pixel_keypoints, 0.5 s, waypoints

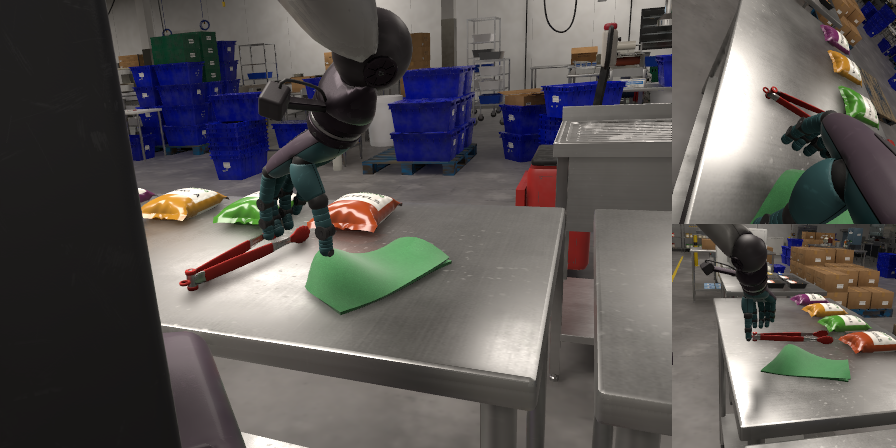R -46 14 662, 5 95 30, -70 -18 69, 83, tips 15 -3 124, 21 95 126, 4 96 125, -13 96 121, -27 97 106. Camera 297, -7 -96 -27

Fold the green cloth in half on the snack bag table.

R461367677500490651471500608t501528499i500480499m500485500r500482500l500483503
